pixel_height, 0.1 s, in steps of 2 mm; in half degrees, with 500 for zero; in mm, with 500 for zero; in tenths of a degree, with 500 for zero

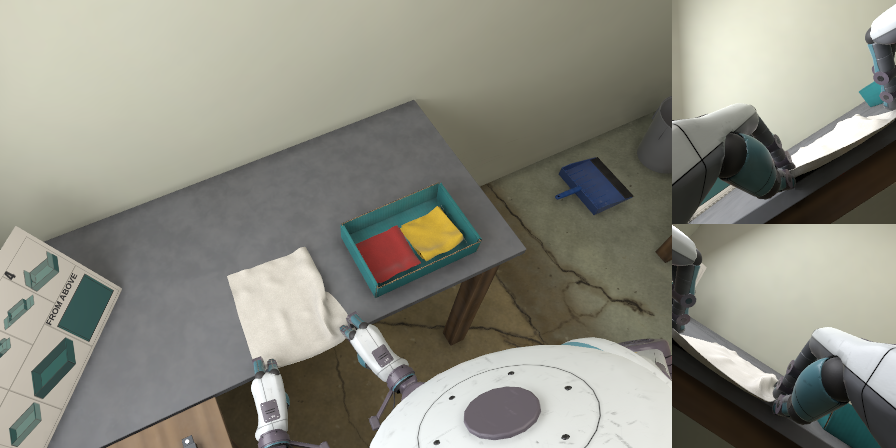R -14 1243 457, -40 67 62, -37 -74 56, 0, tips 22 46 155, 30 63 155, 6 63 155. L -200 1243 367, -22 67 71, 20 74 -64, 0, tips 22 -48 154, 31 -64 155, 6 -62 154. Base. Camera 2007, -3 85 52, 100 4 0

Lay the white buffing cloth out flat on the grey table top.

R345323390494500496500t501516495i499491497m500496498 L264361390493500498500t500486496i499510496m500502499 B500500500
